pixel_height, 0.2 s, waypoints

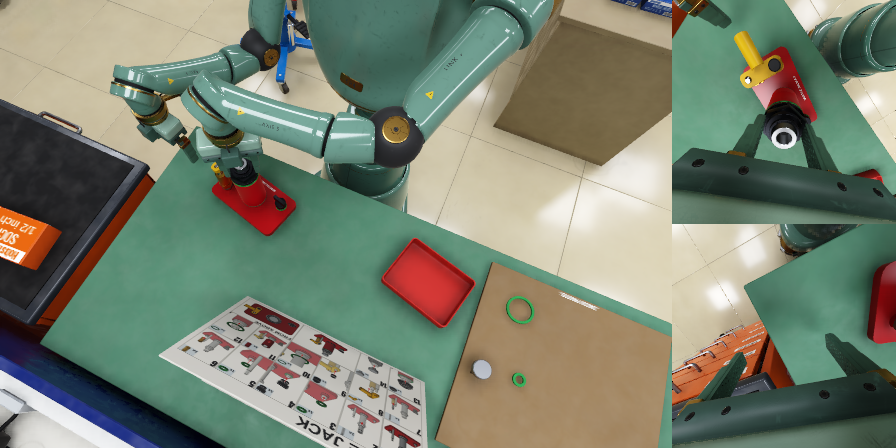R -391 803 527, 0 100 0, 81 0 -58, 110. L -191 694 400, 0 100 0, 98 0 18, 51. Base. Camera 853, 1 93 37, 100 -1 0

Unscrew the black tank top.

R175144050500500500500 L241167161500500500491
